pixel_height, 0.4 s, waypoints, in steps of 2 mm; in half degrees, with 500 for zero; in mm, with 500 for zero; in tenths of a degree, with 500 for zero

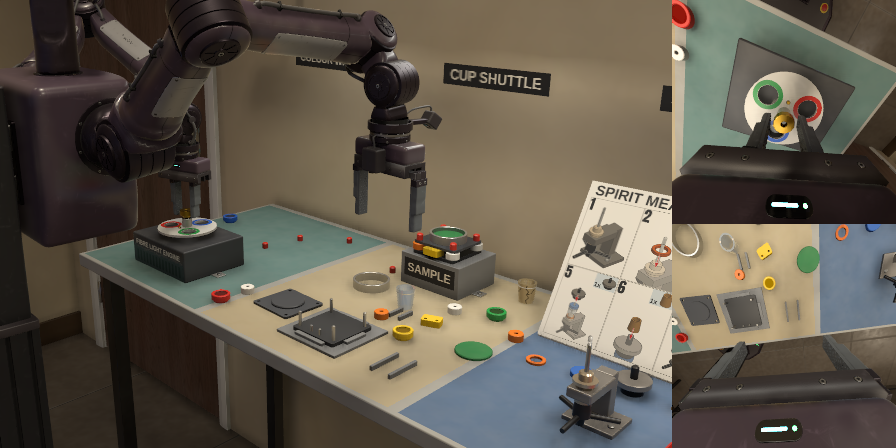R 85 365 1172, 0 100 0, 67 0 -75, 110. L -328 502 1631, 0 100 0, -88 0 48, 37. Base. Camera 1485, 0 31 95, 100 -1 0

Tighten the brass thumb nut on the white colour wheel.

R386214560 L186209492500424500500 B500500500
